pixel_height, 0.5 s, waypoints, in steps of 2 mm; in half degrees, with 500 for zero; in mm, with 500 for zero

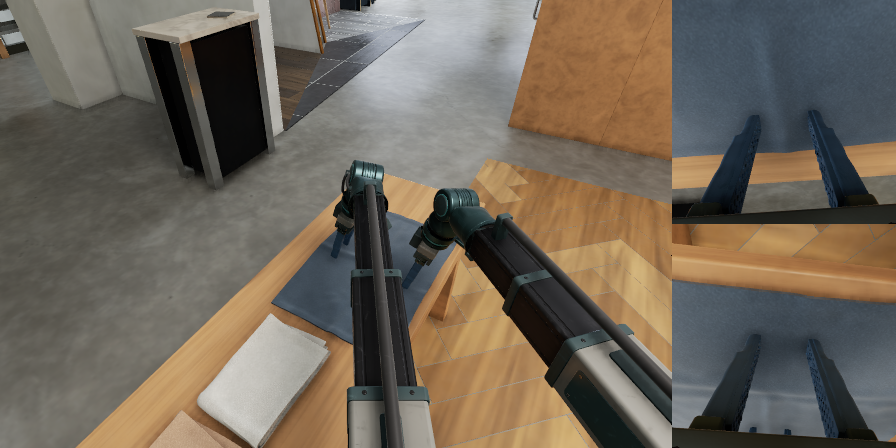R 162 683 639, -24 96 14, -52 -1 -86, 44. L -2 683 744, -23 96 14, -52 0 -85, 44. Camera 1158, -1 63 77, 100 2 0

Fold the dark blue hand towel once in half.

R410278232 L340249232
